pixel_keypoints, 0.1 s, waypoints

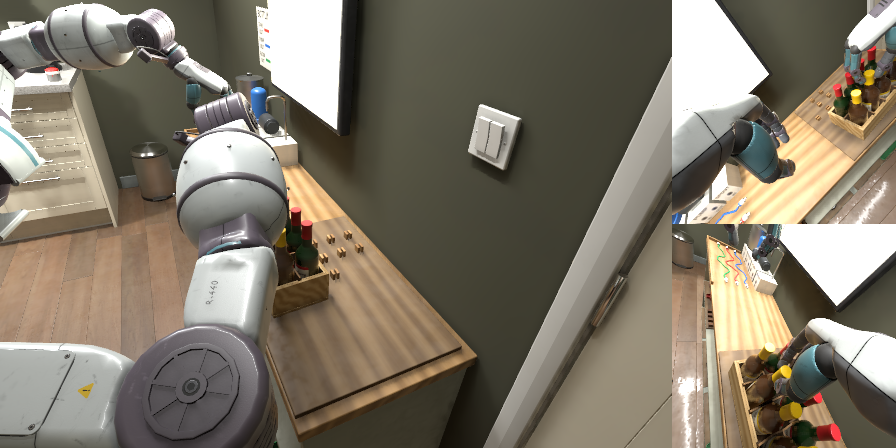R -169 -54 841, -1 81 59, 27 -56 78, 13, tips 22 40 153, 30 78 155, 6 69 155. L -325 -264 1002, -3 84 54, -99 5 -13, 32, tips 21 -31 153, 30 -84 155, 6 -84 154. Base. Camera 1397, 4 -84 -54

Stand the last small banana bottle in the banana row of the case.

R418395508422473512426465501t501512497i499490497m500498499 L372281500368351499391351500t500500500i500500500m500500500 B500500500
